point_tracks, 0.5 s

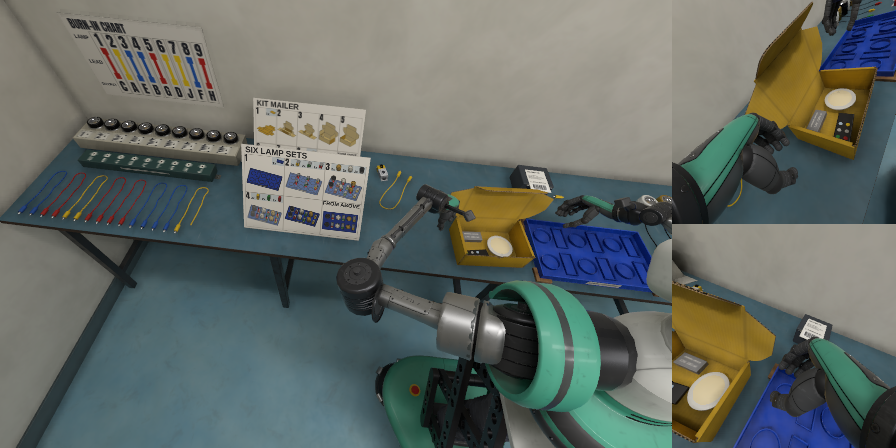R 756 -18 1022, -48 51 72, 0 -82 58, 35, tips 15 22 124, 21 72 125, 4 72 125, -13 73 121, -27 74 109. L 358 -5 1008, 12 64 76, -65 63 -42, 35, tips 15 -21 124, 20 -71 125, 4 -71 125, -13 -72 121, -27 -74 109. Base. Camera 1746, 5 -57 -82
0: (602.9, 196.9, 0.936)
1: (566.7, 224.3, 1.006)
2: (559.6, 210.9, 1.038)
3: (0.015, 0.022, 0.124)
4: (0.021, 0.072, 0.125)
5: (0.004, 0.072, 0.125)
6: (-0.013, 0.073, 0.121)
7: (-0.027, 0.074, 0.109)
10: (450.7, 195.4, 0.916)
11: (440.2, 226.7, 0.996)
12: (448.7, 216.1, 1.019)
13: (0.015, -0.021, 0.124)
14: (0.020, -0.071, 0.125)
15: (0.004, -0.071, 0.125)
16: (-0.013, -0.072, 0.121)
17: (-0.027, -0.074, 0.109)
base: (0.000, 0.000, 0.000)

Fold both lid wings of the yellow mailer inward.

0: (605.0, 193.7, 0.957)
1: (567.1, 219.7, 1.015)
2: (559.5, 206.8, 1.048)
10: (437.6, 190.4, 0.928)
11: (438.5, 222.7, 0.999)
12: (442.3, 210.0, 1.027)
14: (0.020, -0.072, 0.125)
